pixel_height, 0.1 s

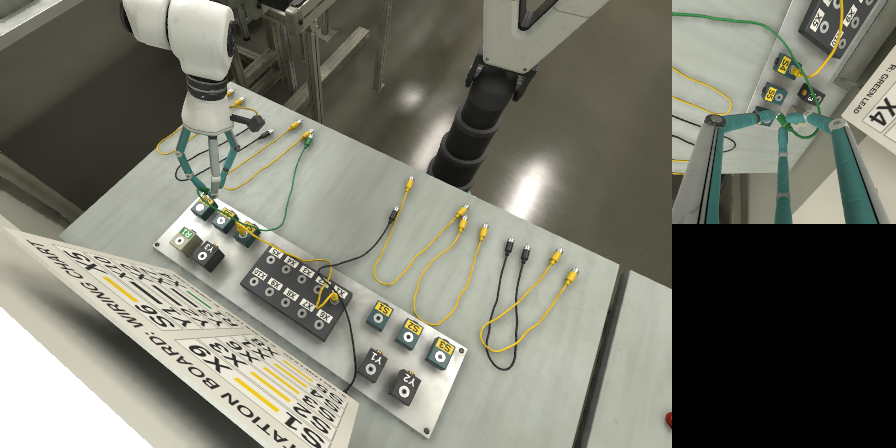R -263 553 366, -26 92 -29, -54 -39 -75, 18, tips 0 -22 199, 9 5 200, -13 6 201. Base. Camera 688, -2 89 46, 100 2 0

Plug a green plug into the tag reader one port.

R190202132481504511485i491500497m510498497 B500500500
